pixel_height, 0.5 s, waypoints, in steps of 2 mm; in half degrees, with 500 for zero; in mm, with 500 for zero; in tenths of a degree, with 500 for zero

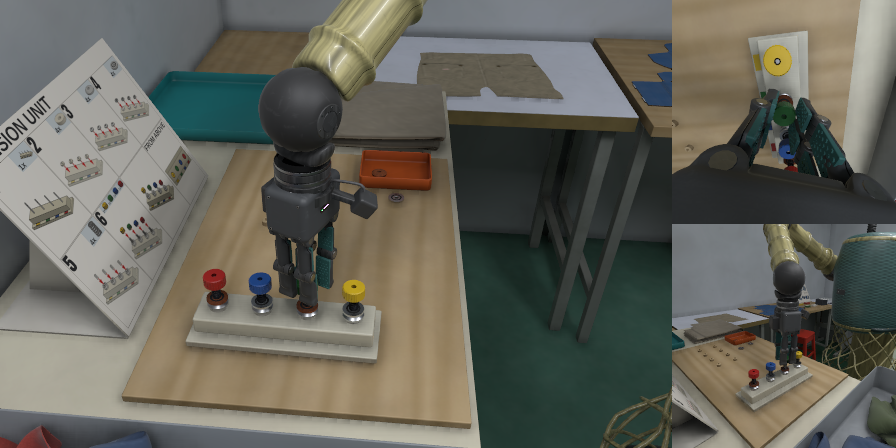R -38 518 608, 0 100 0, -50 0 -87, 25. Base. Camera 1426, 0 58 81, 100 0 0

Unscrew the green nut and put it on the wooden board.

R305278454500375500494 B500500500
